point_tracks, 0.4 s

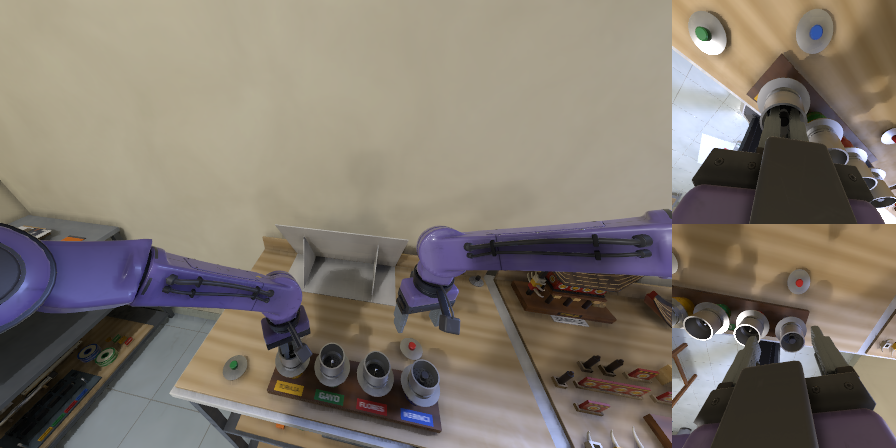R 178 213 509, 0 81 58, 98 -10 14, 74. L -110 304 565, 0 81 58, 92 -23 32, 14. Base. Camera 714, 0 -81 -58
0: (428.9, 284.0, 0.439)
1: (395.8, 323.6, 0.502)
2: (435.7, 316.5, 0.516)
10: (283.8, 319.4, 0.496)
11: (296.8, 344.8, 0.571)
12: (282.9, 350.5, 0.560)
base: (0.000, 0.000, 0.000)

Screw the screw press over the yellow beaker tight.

0: (428.7, 283.6, 0.440)
1: (395.7, 323.2, 0.503)
2: (435.5, 316.2, 0.517)
10: (284.2, 320.9, 0.498)
11: (293.7, 352.6, 0.561)
12: (286.9, 345.1, 0.575)
